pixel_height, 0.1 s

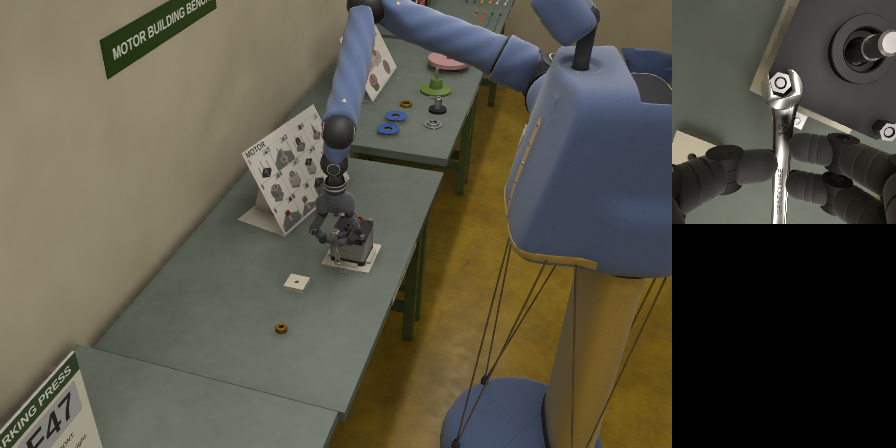R 0 1205 1675, 2 100 0, 100 -2 4, 6, tips 0 -16 159, 15 12 160, -15 12 160. Base. Camera 1319, 0 56 83, 100 0 0

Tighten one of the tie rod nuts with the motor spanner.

R331241114500528500494t500510494i500491495m500492495 B500500500
